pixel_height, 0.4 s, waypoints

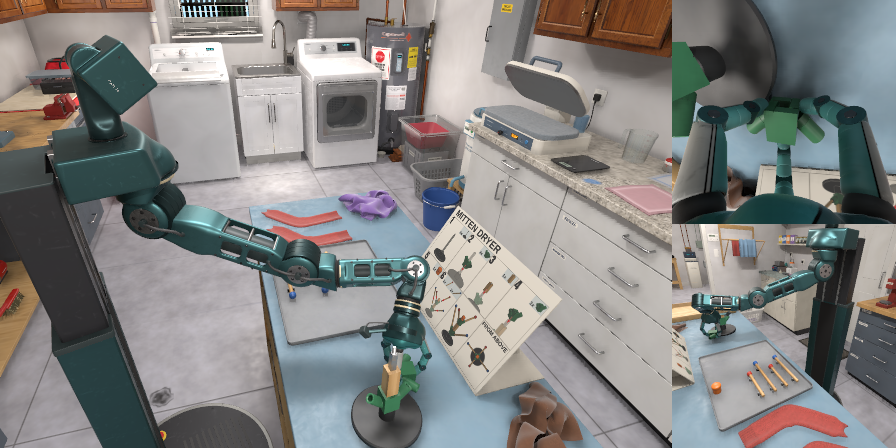R 163 797 643, 2 98 -17, 40 15 90, 43, tips 0 -29 152, 26 15 152, -27 15 152. Base. Camera 834, 0 52 85, 100 -1 0

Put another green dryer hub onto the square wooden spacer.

R405340138500500500486t500513495i480492492m520490491 B500500500
